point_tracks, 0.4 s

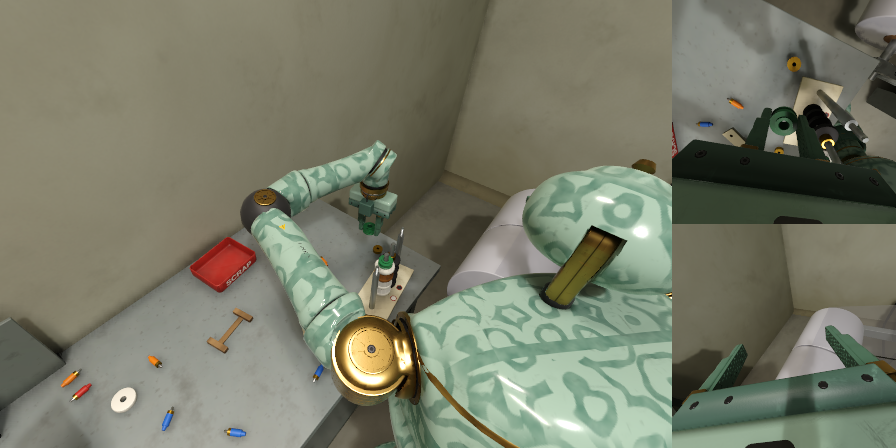R 579 -59 914, 10 -40 91, 99 6 -9, 110. L 90 10 919, -1 73 68, 86 36 -37, 35. Base. Camera 1594, 1 -72 -69
0: (576.9, 218.3, 0.805)
1: (527.1, 199.6, 0.920)
2: (578.4, 202.2, 0.908)
10: (372.5, 191.1, 0.837)
11: (378.0, 230.4, 0.909)
12: (359.7, 223.1, 0.929)
base: (0.000, 0.000, 0.000)

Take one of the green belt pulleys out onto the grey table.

0: (576.9, 218.4, 0.805)
1: (527.1, 199.6, 0.920)
2: (578.4, 202.1, 0.908)
10: (360.9, 214.3, 0.926)
11: (365.2, 247.5, 1.001)
12: (351.7, 241.7, 1.017)
